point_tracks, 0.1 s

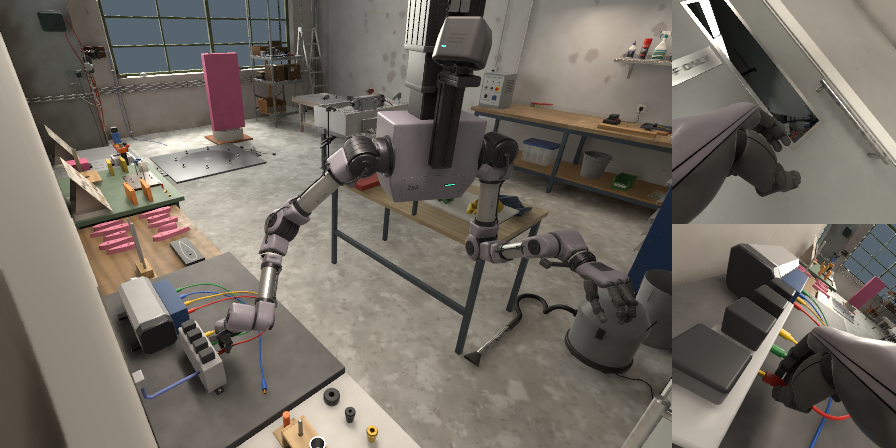R -361 403 1198, -6 89 45, -61 -39 69, 8, tips 14 33 124, 21 57 126, 5 55 124, -12 43 56, -28 40 51. L 657 222 870, 13 97 -20, -14 22 97, 38, tips 15 -21 125, 23 -73 125, 5 -73 125, -11 -40 66, -27 -38 59. Base. Camera 989, 1 -88 -48
0: (221.6, 317.8, 1.144)
1: (226.3, 348.9, 1.188)
2: (222.8, 343.6, 1.207)
3: (0.014, 0.033, 0.124)
4: (0.021, 0.057, 0.126)
5: (0.005, 0.055, 0.124)
6: (-0.012, 0.043, 0.056)
7: (-0.028, 0.040, 0.051)
10: (597.4, 266.1, 0.894)
11: (601.2, 315.9, 0.898)
12: (622.3, 316.6, 0.842)
13: (0.015, -0.021, 0.125)
14: (0.023, -0.073, 0.125)
15: (0.005, -0.073, 0.125)
16: (-0.011, -0.040, 0.066)
17: (-0.027, -0.038, 0.059)
base: (0.000, 0.000, 0.000)

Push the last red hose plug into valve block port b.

0: (220.5, 318.3, 1.142)
1: (224.7, 348.7, 1.189)
2: (222.2, 344.9, 1.203)
3: (0.017, 0.052, 0.117)
4: (0.020, 0.047, 0.122)
5: (0.005, 0.048, 0.121)
6: (-0.012, 0.042, 0.056)
7: (-0.027, 0.040, 0.051)
10: (597.5, 266.0, 0.894)
11: (601.3, 315.9, 0.898)
12: (622.4, 316.6, 0.842)
14: (0.022, -0.073, 0.125)
